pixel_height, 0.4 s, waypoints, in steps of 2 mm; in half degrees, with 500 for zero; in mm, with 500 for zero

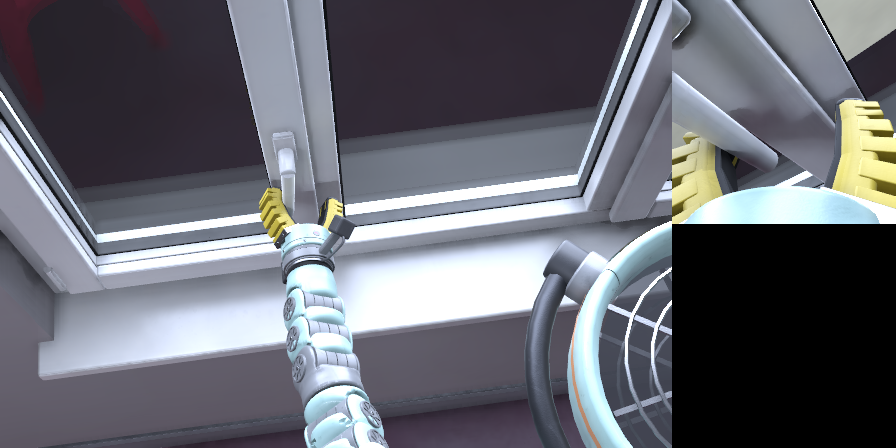R -108 1195 606, -13 20 97, 88 47 2, 62. Camera 2299, -4 90 43, 100 5 0

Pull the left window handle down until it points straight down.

R316200553501501495495
